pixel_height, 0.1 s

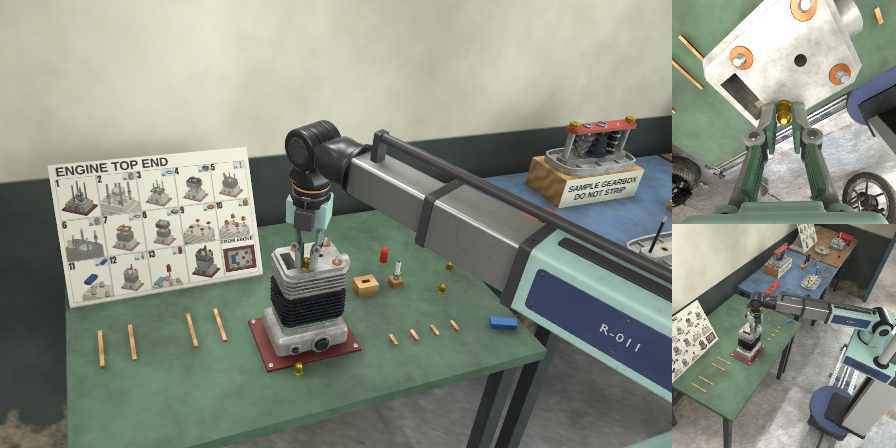R -6 623 853, 0 100 0, 98 0 -21, 14. Base. Camera 850, 4 54 84, 100 -8 0

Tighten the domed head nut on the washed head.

R305258227500575500493 B500500500
